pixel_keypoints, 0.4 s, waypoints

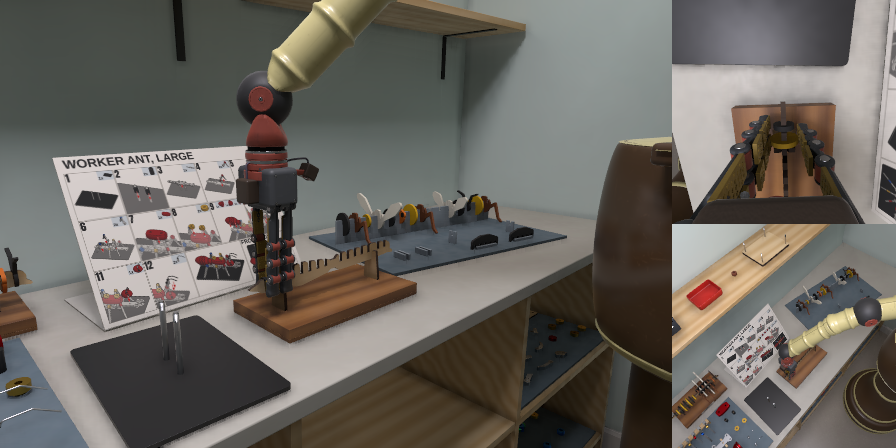R -105 87 779, 0 97 22, -68 -16 71, 34. Base. Camera 338, 0 -97 -23

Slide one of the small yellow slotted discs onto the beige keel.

R432470501446587495422572506 B500500500
